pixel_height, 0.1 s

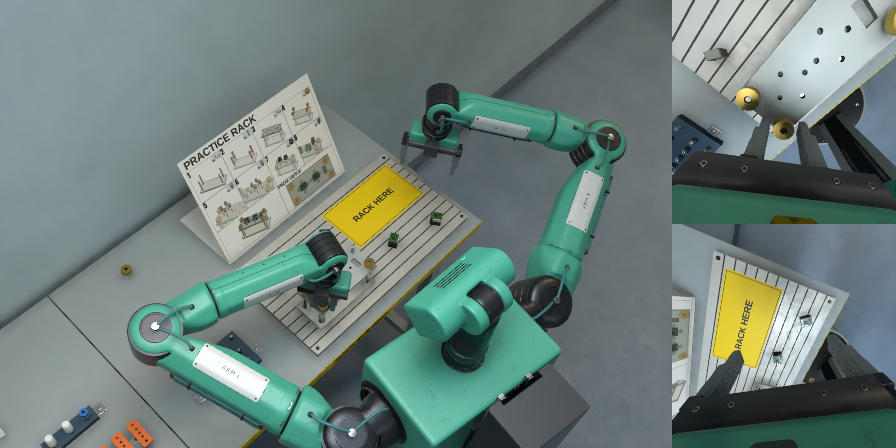R 283 1422 1173, -1 100 0, 97 1 -24, 110. L 37 1520 838, 0 100 0, 98 0 -18, 34. Base. Camera 1616, 4 82 57, 100 -4 0

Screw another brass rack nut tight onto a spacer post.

R427163193 L322303095500446500500 B500500500
